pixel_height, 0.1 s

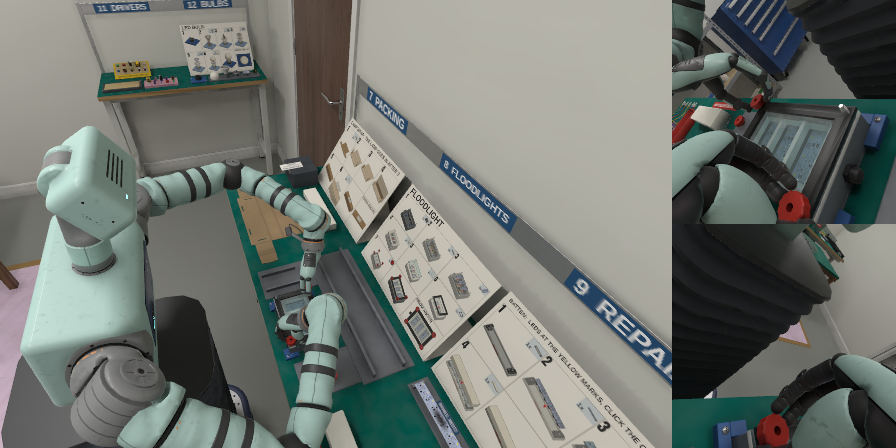R -85 863 503, 1 100 0, -90 1 44, 27, tips 13 19 105, 18 59 105, 3 59 105. L -54 863 682, -1 100 1, 6 -1 100, 27, tips 14 -20 104, 18 -59 105, 3 -61 105. Base. Camera 920, 3 67 74, 100 -4 0

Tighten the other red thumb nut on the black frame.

R290339058500445501493t500504500i500496500m500496500 L306285057499445499502t500501500i500500500m500499500 B500500500
